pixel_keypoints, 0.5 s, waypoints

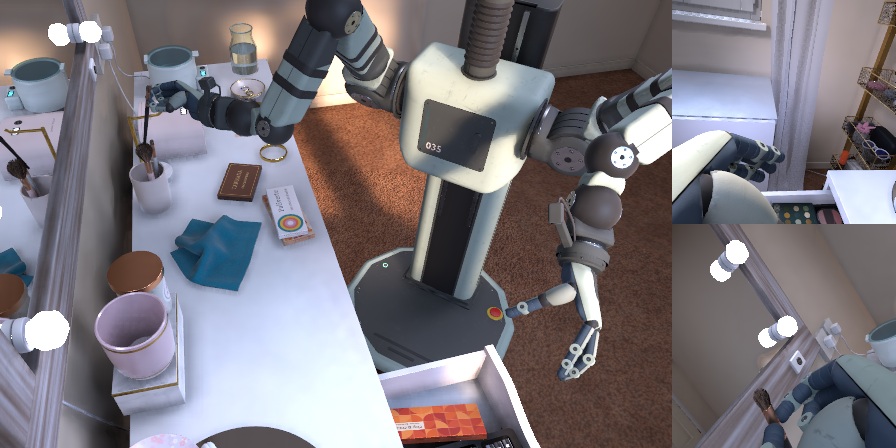R -365 -236 1012, -96 22 -16, -27 -70 66, 0, tips 15 29 91, 16 45 92, 5 37 57, -8 35 50. L 265 153 694, -75 65 15, -48 -68 56, 81, tips 13 10 103, 18 -89 104, 3 -89 105, -11 -90 102. Camera 813, 2 -71 -70

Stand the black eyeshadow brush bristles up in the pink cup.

R377342544317363545317355544t500502499i501497497m500500501r500500501 L755632567
